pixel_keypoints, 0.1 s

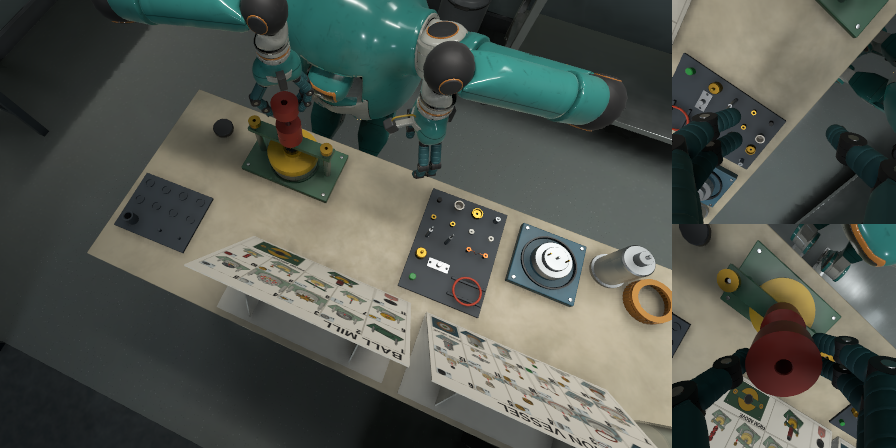R -108 -249 801, 1 34 94, 95 -30 10, 49, tips 0 -34 145, 12 31 146, -12 32 147. L 163 -147 771, 0 34 94, -19 -93 33, 73, tips 0 46 145, 12 -45 146, -12 -45 146. Base. Camera 917, 0 -34 -94

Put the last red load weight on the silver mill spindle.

R440261502436328502461318500t500525493i500481495m500479495 L592338500573360501585423499t500501500i500500500m500499500 B500500500
